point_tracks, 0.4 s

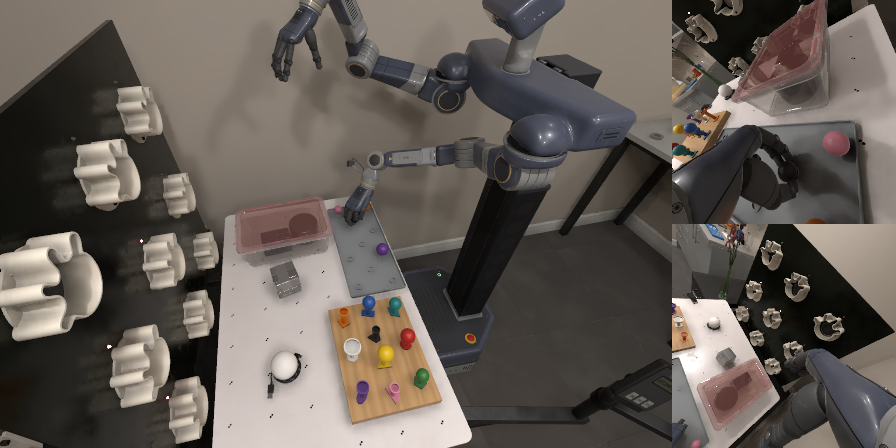R -91 -410 858, 3 71 70, -75 48 -45, 96, tips 15 -12 123, 21 106 124, 4 106 125, -13 107 122, -28 104 102. L 69 -21 1231, 3 71 71, 64 -56 53, 26, tips 15 -25 125, 24 -66 126, 6 -67 125, -10 -40 66, -22 -39 59. Base. Camera 881, -3 -71 -70
0: (295.4, 17.4, 0.774)
1: (317.6, 63.9, 0.884)
2: (282.9, 75.5, 0.832)
3: (0.015, -0.012, 0.123)
4: (0.021, 0.106, 0.124)
5: (0.004, 0.106, 0.125)
6: (-0.013, 0.107, 0.122)
7: (-0.028, 0.104, 0.102)
10: (353.4, 193.4, 1.146)
11: (356.8, 214.3, 1.243)
12: (349.4, 221.0, 1.219)
13: (0.015, -0.025, 0.125)
14: (0.024, -0.066, 0.126)
15: (0.006, -0.067, 0.125)
16: (-0.010, -0.040, 0.066)
17: (-0.022, -0.039, 0.059)
base: (0.000, 0.000, 0.000)

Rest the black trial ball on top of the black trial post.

0: (295.3, 17.4, 0.774)
1: (317.6, 64.0, 0.884)
2: (282.8, 75.5, 0.832)
10: (353.5, 189.5, 1.132)
11: (355.6, 212.2, 1.224)
12: (350.8, 216.4, 1.209)
13: (0.016, -0.034, 0.123)
14: (0.023, -0.062, 0.124)
15: (0.006, -0.062, 0.124)
16: (-0.010, -0.040, 0.062)
17: (-0.020, -0.039, 0.055)
